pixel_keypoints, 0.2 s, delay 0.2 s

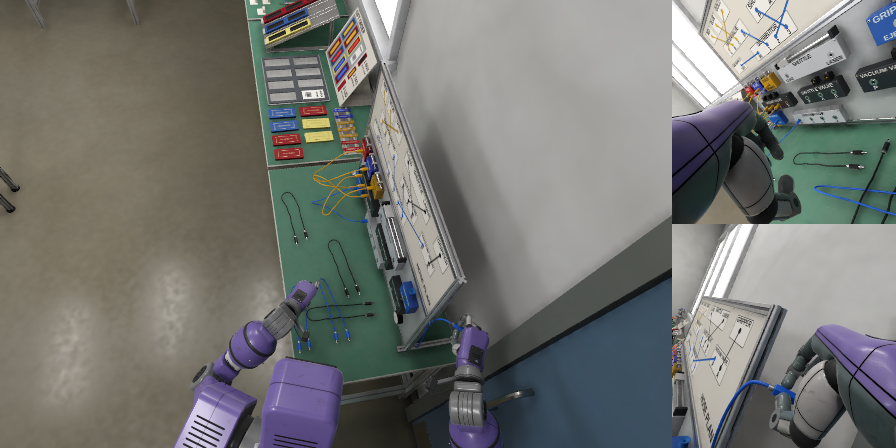R 311 259 1114, -1 -20 98, 42 -89 -18, 1, tips 18 35 107, 19 56 108, 6 45 63, -10 43 56. L -81 236 1418, 8 23 97, -48 86 -16, 11, tips 17 -29 107, 18 -65 108, 7 -44 74, -10 -41 66. Base. Camera 1576, 8 -52 -85

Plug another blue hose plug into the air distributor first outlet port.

R622674503605648503606642505t501505498i501495497m500500501r500499501 L469603500t500500500i499500500m500500499r500500500 B500500500
